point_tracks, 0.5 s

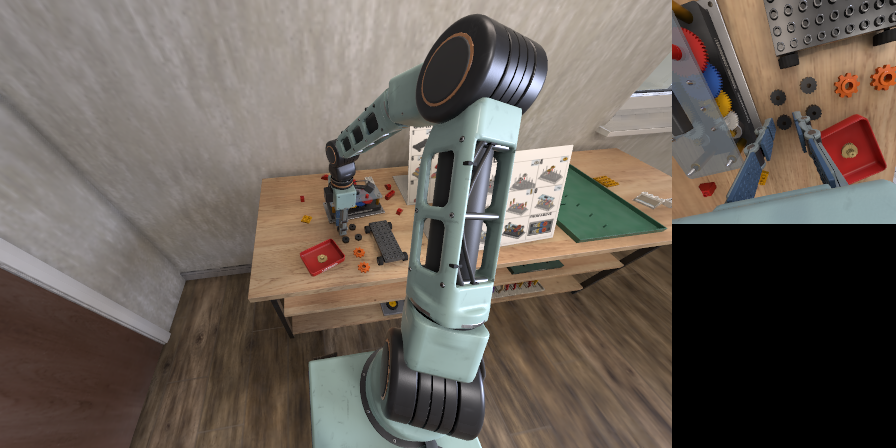R 17 5 771, 0 67 74, 25 72 -65, 33. Base. Head -8 48. Camera 604, 0 -67 -74
0: (340.5, 198.1, 0.682)
1: (337.9, 218.8, 0.788)
2: (342.0, 230.0, 0.754)
base: (0.000, 0.000, 0.000)
head: (-0.138, 0.836)

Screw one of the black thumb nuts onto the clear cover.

0: (340.4, 198.3, 0.682)
1: (338.7, 221.3, 0.781)
2: (341.0, 227.6, 0.762)
head: (-0.136, 0.834)
